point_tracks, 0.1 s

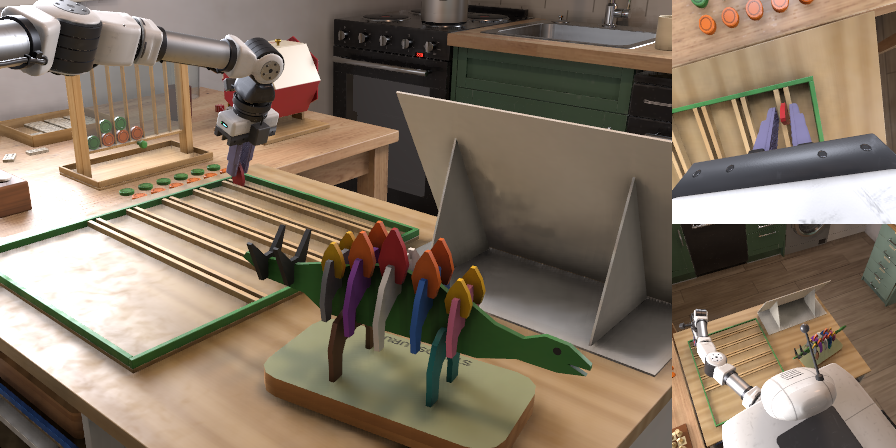R -188 -107 1451, -25 79 56, 68 -27 68, 17. Base. Camera 487, 0 -93 -37
0: (248.7, 112.3, 1.383)
1: (229.3, 169.0, 1.438)
2: (244.1, 164.8, 1.463)
base: (0.000, 0.000, 0.000)

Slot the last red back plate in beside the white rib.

0: (248.7, 112.2, 1.383)
1: (232.8, 167.9, 1.444)
2: (240.8, 165.7, 1.458)
